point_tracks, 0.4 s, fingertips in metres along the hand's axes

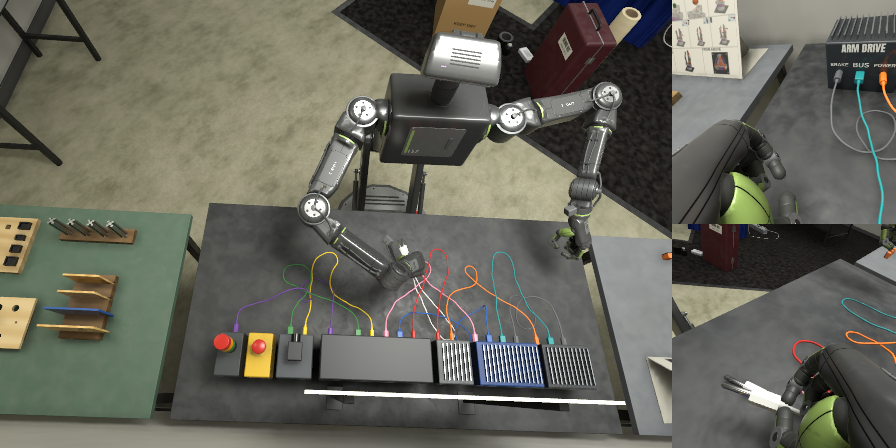R 229 116 1289, -15 5 99, 95 -26 16, 0, tips 18 41 106, 18 58 107, 6 43 66, -9 41 59, -21 40 53. L 727 92 1251, -35 58 74, -62 -74 28, 5, tips 18 -32 107, 18 -61 108, 7 -44 74, -10 -40 66, -22 -39 60. Base. Camera 1258, 6 -40 -92
0: (415.8, 259.1, 1.170)
1: (400.2, 258.2, 1.287)
2: (405.7, 256.6, 1.290)
3 thumb: (0.018, 0.041, 0.106)
4 index: (0.018, 0.058, 0.107)
5 middle: (0.006, 0.043, 0.066)
6 ring: (-0.009, 0.041, 0.059)
7 little: (-0.021, 0.040, 0.053)
10: (587.8, 230.3, 1.162)
11: (553.9, 248.0, 1.254)
12: (560.0, 253.9, 1.247)
13 thumb: (0.018, -0.032, 0.107)
14 index: (0.018, -0.061, 0.108)
15 middle: (0.007, -0.044, 0.074)
16 ring: (-0.010, -0.040, 0.066)
17 little: (-0.022, -0.039, 0.060)
base: (0.000, 0.000, 0.000)

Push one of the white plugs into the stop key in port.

0: (415.5, 259.1, 1.168)
1: (399.9, 258.1, 1.284)
2: (405.5, 256.5, 1.288)
3 thumb: (0.018, 0.045, 0.104)
4 index: (0.019, 0.054, 0.105)
5 middle: (0.006, 0.044, 0.064)
6 ring: (-0.010, 0.041, 0.058)
7 little: (-0.021, 0.041, 0.051)
10: (587.7, 230.4, 1.162)
11: (553.9, 248.1, 1.254)
12: (560.0, 253.9, 1.247)
15 middle: (0.006, -0.044, 0.073)
17 little: (-0.021, -0.039, 0.059)
